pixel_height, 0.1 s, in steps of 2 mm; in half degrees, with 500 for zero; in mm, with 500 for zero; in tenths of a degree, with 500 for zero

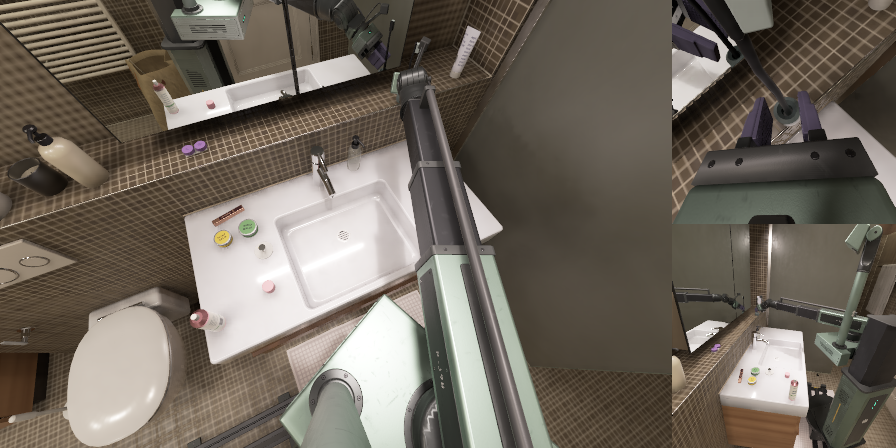R 225 492 767, 16 55 82, 98 0 -19, 34. Base. Camera 1539, 0 88 47, 100 0 0

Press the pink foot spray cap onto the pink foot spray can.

R405085523499500500500 B500500500
